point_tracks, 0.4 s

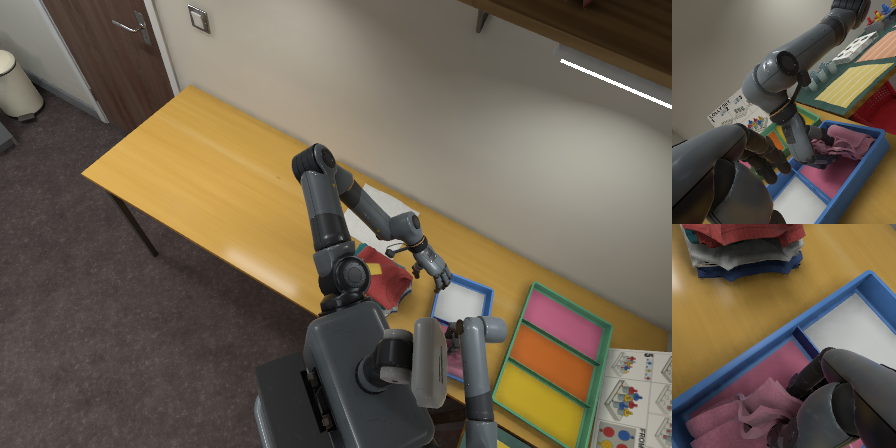R 376 412 1262, -22 86 47, -5 -49 87, 5, tips 17 36 124, 24 57 125, 6 57 126, -13 50 122. L 294 184 1218, 9 64 77, -77 -45 46, 60, tips 17 -9 124, 27 -84 125, 6 -85 125, -16 -85 121. Base. Camera 2115, 11 -50 -86
0: (462.0, 320.6, 1.206)
1: (449.6, 350.1, 1.251)
2: (447.3, 344.3, 1.273)
3: (0.017, 0.036, 0.124)
4: (0.024, 0.057, 0.125)
5: (0.006, 0.057, 0.126)
6: (-0.013, 0.050, 0.122)
10: (430.5, 259.4, 1.126)
11: (416.0, 274.1, 1.237)
12: (437.8, 287.0, 1.200)
13: (0.017, -0.009, 0.124)
14: (0.027, -0.084, 0.125)
15: (0.006, -0.085, 0.125)
16: (-0.016, -0.085, 0.121)
base: (0.000, 0.000, 0.000)

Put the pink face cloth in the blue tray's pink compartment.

0: (462.1, 317.1, 1.220)
1: (450.2, 345.7, 1.269)
2: (448.5, 341.2, 1.286)
3: (0.019, 0.058, 0.116)
4: (0.023, 0.044, 0.120)
5: (0.006, 0.049, 0.122)
6: (-0.013, 0.049, 0.121)
10: (430.5, 259.4, 1.126)
11: (415.9, 274.1, 1.237)
12: (437.8, 287.1, 1.200)
13: (0.017, -0.008, 0.124)
14: (0.027, -0.085, 0.125)
